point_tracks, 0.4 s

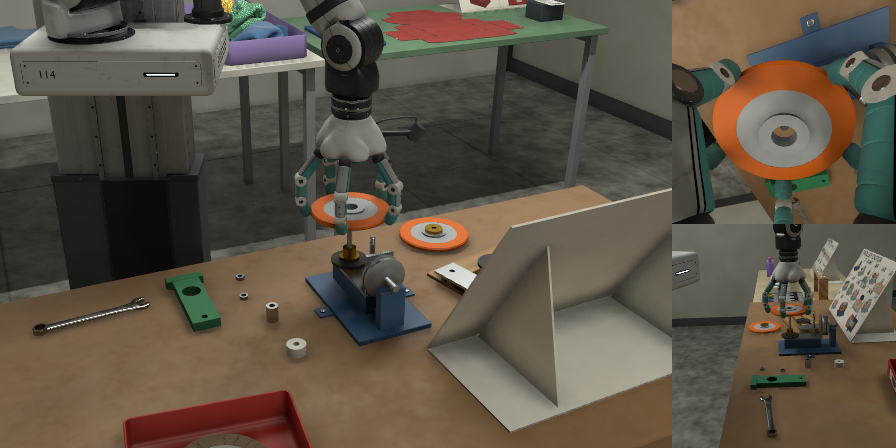R 21 -27 1225, -1 89 45, -74 30 -61, 117, tips 0 -68 147, 64 -21 146, 39 54 147, -39 53 146, -64 -21 146. Camera 664, 1 -89 -45
0: (350.1, 131.6, 1.171)
1: (380.2, 193.0, 1.267)
2: (315.3, 218.4, 1.183)
3: (0.000, -0.068, 0.147)
4: (0.064, -0.021, 0.146)
5: (0.039, 0.054, 0.147)
6: (-0.039, 0.053, 0.146)
7: (-0.064, -0.021, 0.146)

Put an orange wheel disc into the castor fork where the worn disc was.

0: (350.5, 138.1, 1.176)
1: (377.3, 200.0, 1.267)
2: (319.7, 223.0, 1.192)
3: (0.000, -0.052, 0.147)
4: (0.040, -0.014, 0.145)
5: (0.025, 0.035, 0.145)
6: (-0.025, 0.031, 0.144)
7: (-0.039, -0.010, 0.144)
